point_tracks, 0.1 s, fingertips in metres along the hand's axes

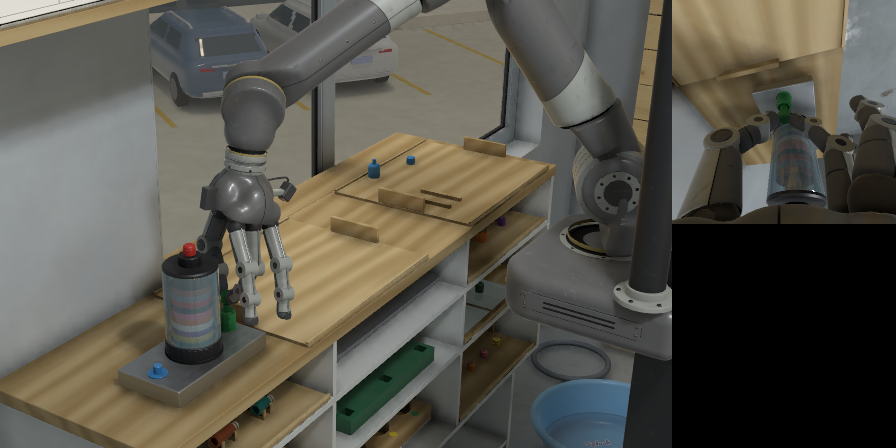R -157 90 1603, -16 95 27, 67 30 -68, 11, tips 0 -19 175, 30 94 176, 0 16 178, -30 95 176. Base. Camera 812, 1 -92 -39
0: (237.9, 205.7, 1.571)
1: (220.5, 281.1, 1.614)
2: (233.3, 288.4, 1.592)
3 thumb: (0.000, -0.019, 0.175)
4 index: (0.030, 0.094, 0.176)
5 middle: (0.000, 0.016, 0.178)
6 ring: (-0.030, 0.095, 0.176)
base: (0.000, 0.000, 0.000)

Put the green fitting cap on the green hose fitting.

0: (237.8, 206.5, 1.572)
1: (222.6, 283.1, 1.610)
2: (230.9, 287.8, 1.597)
3 thumb: (0.000, -0.011, 0.172)
5 middle: (0.000, 0.006, 0.174)
